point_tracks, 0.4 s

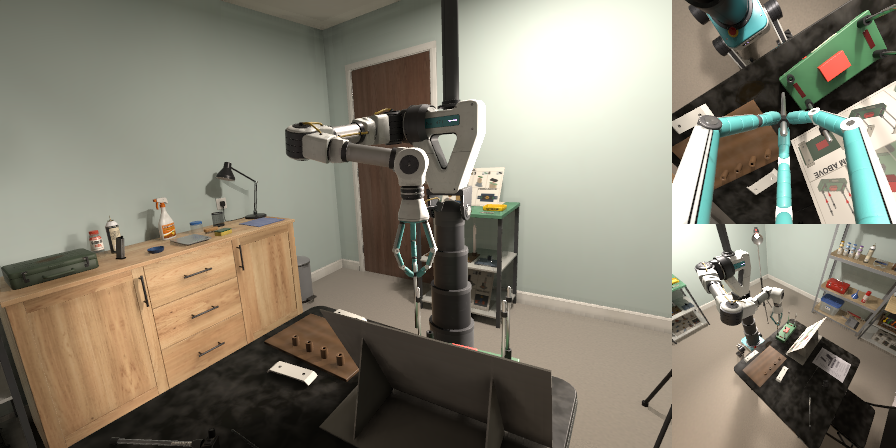R 213 130 932, 8 97 22, -17 23 -96, 9, tips 0 -11 198, 9 5 199, -10 6 198. Camera 1307, -8 -97 -22
0: (412.6, 228.1, 0.906)
1: (413.8, 269.3, 0.946)
2: (414.4, 273.2, 0.918)
3: (0.000, -0.011, 0.198)
4: (0.009, 0.005, 0.199)
5: (-0.010, 0.006, 0.198)

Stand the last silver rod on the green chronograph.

0: (425.4, 228.7, 0.902)
1: (426.4, 270.6, 0.938)
2: (427.1, 273.3, 0.919)
3: (0.000, -0.001, 0.195)
4: (-0.005, -0.004, 0.193)
5: (0.004, -0.002, 0.192)
